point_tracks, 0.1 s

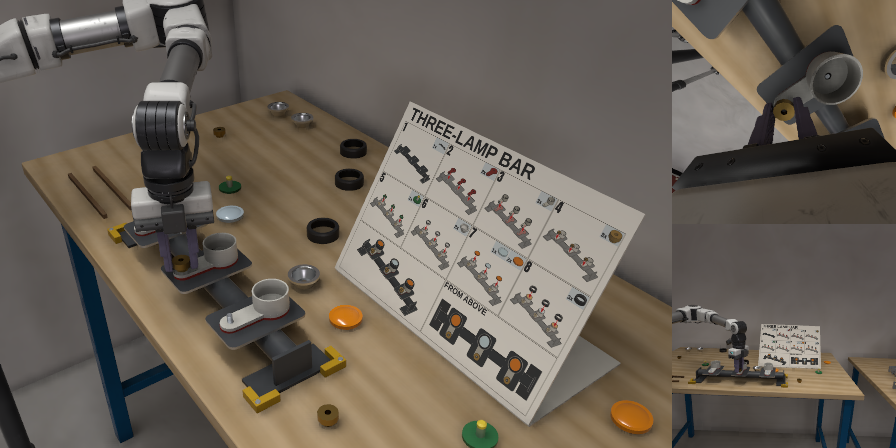R -235 55 1080, 0 84 54, 98 -12 18, 27. Base. Camera 711, -1 -84 -54
0: (170.2, 190.9, 1.015)
1: (164.4, 261.3, 1.076)
2: (195.7, 257.5, 1.084)
base: (0.000, 0.000, 0.000)

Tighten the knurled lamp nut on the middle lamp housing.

0: (170.2, 190.9, 1.015)
1: (159.3, 262.0, 1.074)
2: (200.6, 256.8, 1.086)
